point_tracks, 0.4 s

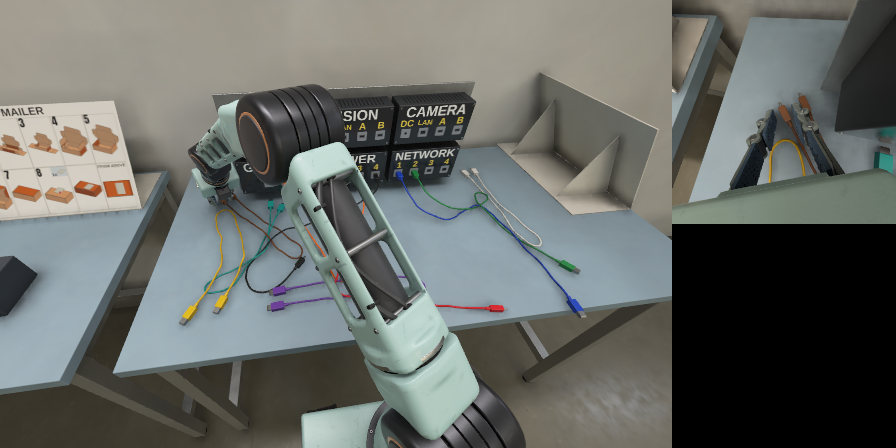R -348 -78 832, -31 24 92, 83 -39 39, 30. Base. Head -8 45. Camera 558, 0 -71 -71
0: (216.8, 182.2, 0.721)
1: (211.7, 200.1, 0.822)
2: (228.1, 194.2, 0.841)
base: (0.000, 0.000, 0.000)
head: (-0.139, 0.787)

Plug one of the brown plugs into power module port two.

0: (217.7, 182.4, 0.722)
1: (217.4, 198.8, 0.828)
2: (224.0, 196.4, 0.836)
head: (-0.140, 0.789)
